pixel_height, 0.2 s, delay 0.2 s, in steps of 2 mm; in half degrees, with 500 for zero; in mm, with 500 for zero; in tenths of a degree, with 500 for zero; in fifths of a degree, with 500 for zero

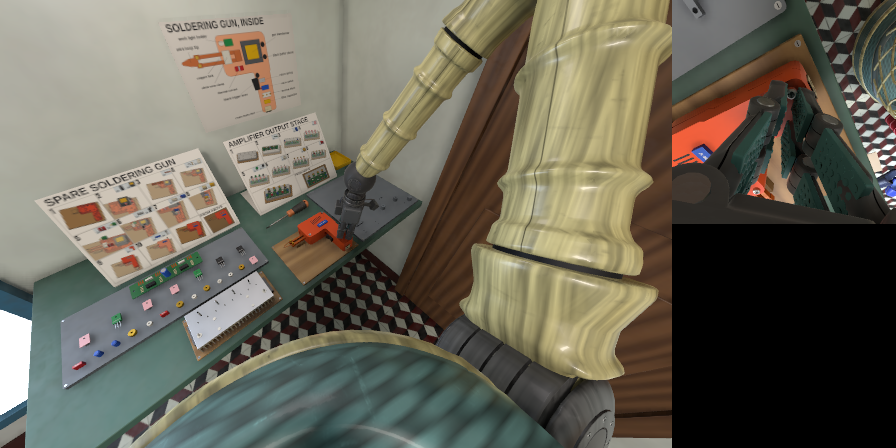R 30 581 503, -15 99 1, -7 0 -100, 8. Base. Head -27 47. Camera 1454, 0 73 68, 100 0 0

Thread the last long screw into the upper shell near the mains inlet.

R344231436500545499492 B500500500 E501500
